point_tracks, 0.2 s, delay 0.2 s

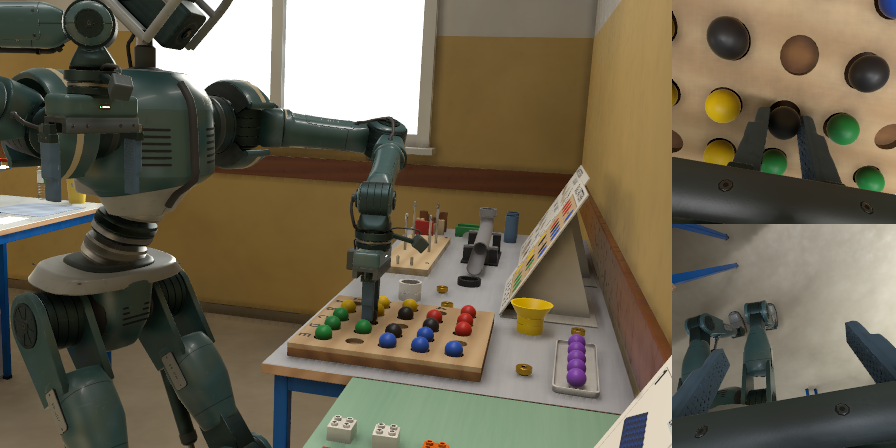R -318 -47 958, -4 98 17, -59 12 -80, 110. L 62 161 1338, -4 98 17, -28 15 -95, 27. Base. Camera 431, 4 -98 -17
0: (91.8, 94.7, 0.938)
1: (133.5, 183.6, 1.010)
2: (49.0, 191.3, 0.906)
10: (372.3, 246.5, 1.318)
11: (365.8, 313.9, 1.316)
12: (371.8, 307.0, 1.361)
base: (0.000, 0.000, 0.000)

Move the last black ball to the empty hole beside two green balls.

0: (91.8, 94.6, 0.938)
1: (133.5, 183.6, 1.010)
2: (48.9, 191.1, 0.906)
10: (371.8, 249.8, 1.318)
11: (367.3, 315.2, 1.329)
12: (369.8, 312.2, 1.348)
